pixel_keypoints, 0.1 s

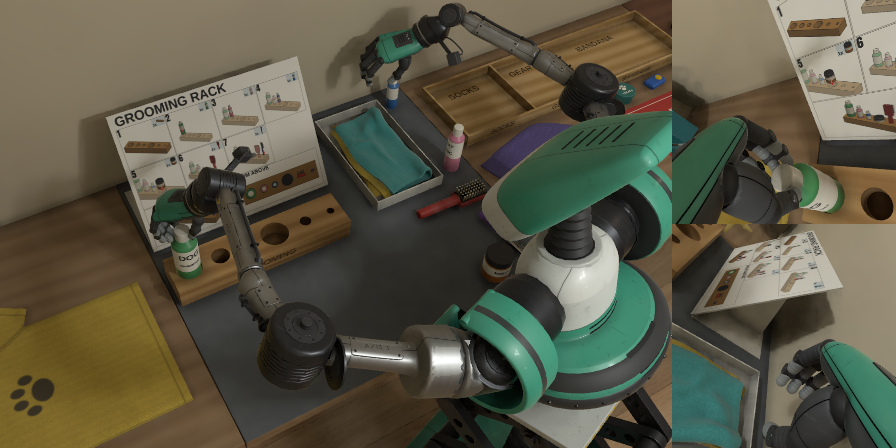R 103 -332 1714, -28 50 82, -93 7 -35, 40, tips 15 20 124, 21 74 125, 4 74 125, -13 74 122, -28 76 109. L -287 13 1406, -6 64 77, 90 36 -23, 21, tips 16 -31 124, 21 -67 125, 4 -67 125, -13 -61 122, -28 -63 109. Base. Camera 1272, 3 -63 -77

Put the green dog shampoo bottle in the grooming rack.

R561230500t500500500i500500500m500500500r500499500l500500500 L341444500358515500338502501t500501500i500499500m500499500r500498500l500498500
